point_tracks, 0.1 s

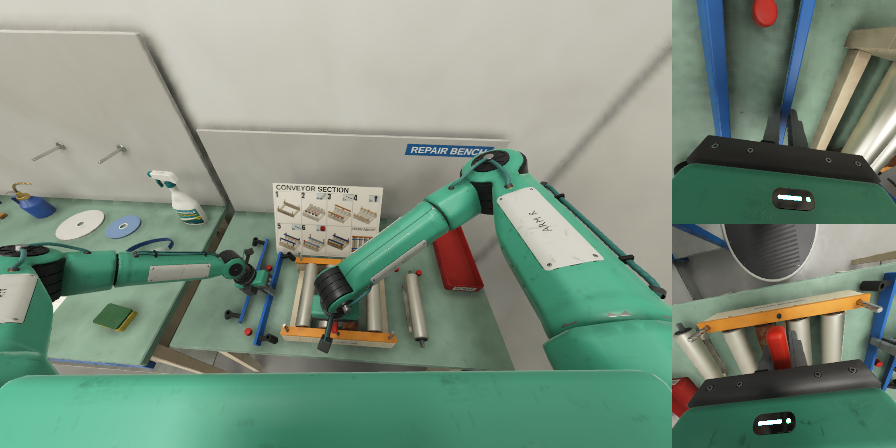R -1 268 618, 0 65 76, -100 -4 4, 15. L -243 251 822, 37 62 69, 93 -19 -32, 11. Base. Camera 1674, 0 -65 -76
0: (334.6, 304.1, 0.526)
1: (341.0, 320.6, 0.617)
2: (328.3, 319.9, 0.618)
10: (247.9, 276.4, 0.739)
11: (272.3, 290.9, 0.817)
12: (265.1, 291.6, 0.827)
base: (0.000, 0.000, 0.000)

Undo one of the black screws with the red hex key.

0: (333.1, 306.7, 0.524)
1: (336.8, 322.8, 0.615)
2: (329.5, 322.5, 0.615)
10: (248.2, 277.3, 0.741)
11: (271.2, 291.8, 0.822)
12: (266.6, 292.2, 0.828)
